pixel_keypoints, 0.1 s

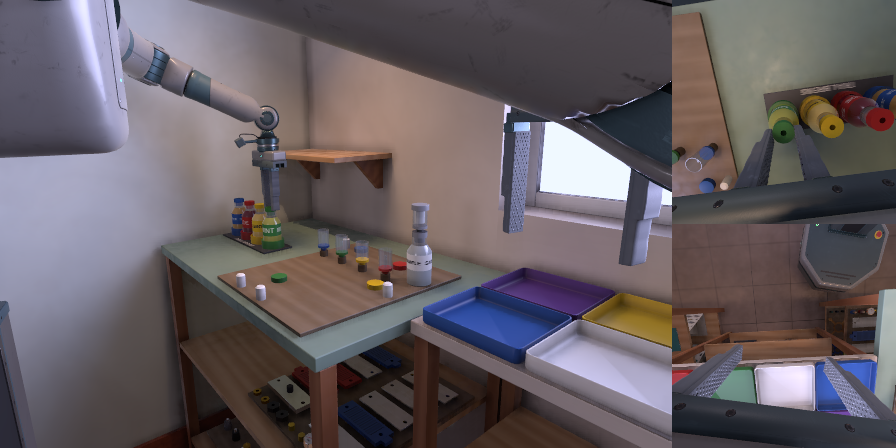R 245 11 455, 3 97 23, -43 -20 88, 128. L -196 -56 1299, 3 97 23, -61 -16 77, 33. Base. Camera 374, -3 -97 -23

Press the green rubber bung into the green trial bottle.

R738343501 L433412500432469498439472503 B500500500
